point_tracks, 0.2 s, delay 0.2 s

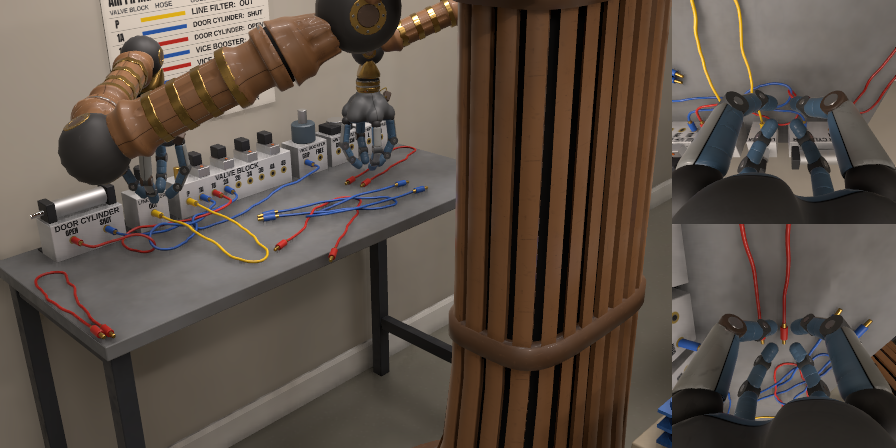R 83 -161 2137, 2 93 36, 29 34 -89, 33, tips 0 -27 179, 27 0 179, 0 26 179, -27 0 179. L -375 -71 1757, 1 90 43, -4 43 -90, 33, tips 0 26 179, 26 0 179, 0 -27 179, -27 0 179. Base. Camera 766, -4 -92 -40
0: (367.3, 113.5, 2.094)
1: (364.3, 157.0, 2.161)
2: (371.2, 162.6, 2.113)
3: (0.000, -0.027, 0.179)
4: (0.027, 0.000, 0.179)
5: (0.000, 0.026, 0.179)
6: (-0.027, 0.000, 0.179)
10: (149.8, 134.6, 1.706)
11: (152.8, 194.1, 1.733)
12: (158.7, 184.2, 1.781)
13: (0.000, 0.026, 0.179)
14: (0.026, 0.000, 0.179)
15: (0.000, -0.027, 0.179)
16: (-0.027, 0.000, 0.179)
base: (0.000, 0.000, 0.000)

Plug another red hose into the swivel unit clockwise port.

0: (368.0, 130.5, 2.110)
1: (365.8, 172.2, 2.181)
2: (372.6, 178.8, 2.134)
4: (0.027, -0.001, 0.179)
5: (0.000, 0.027, 0.179)
10: (149.9, 134.5, 1.705)
11: (152.9, 194.0, 1.733)
12: (158.9, 184.0, 1.781)
13: (0.000, 0.025, 0.179)
